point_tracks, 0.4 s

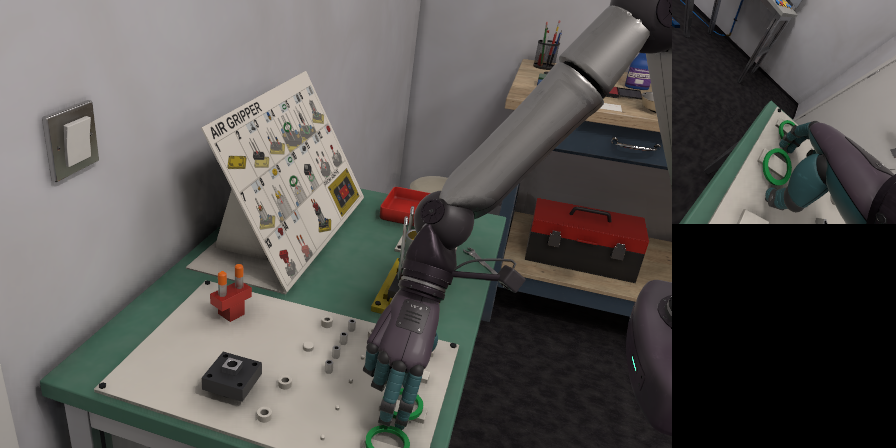R 84 225 821, -15 87 48, -33 41 -85, 62, tips 15 8 124, 24 85 125, 6 85 125, -10 41 65, -22 40 58. Base. Camera 588, 6 -89 -46
0: (420.2, 324.1, 0.764)
1: (408.1, 378.4, 0.856)
2: (392.4, 419.2, 0.787)
3: (0.015, 0.008, 0.124)
4: (0.024, 0.085, 0.125)
5: (0.006, 0.085, 0.125)
6: (-0.010, 0.041, 0.065)
7: (-0.022, 0.040, 0.058)
base: (0.000, 0.000, 0.000)

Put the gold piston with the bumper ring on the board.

0: (422.4, 308.6, 0.757)
1: (407.7, 370.8, 0.838)
2: (396.8, 398.4, 0.791)
3: (0.015, 0.021, 0.124)
4: (0.024, 0.072, 0.125)
5: (0.006, 0.073, 0.125)
6: (-0.010, 0.041, 0.066)
7: (-0.021, 0.039, 0.059)
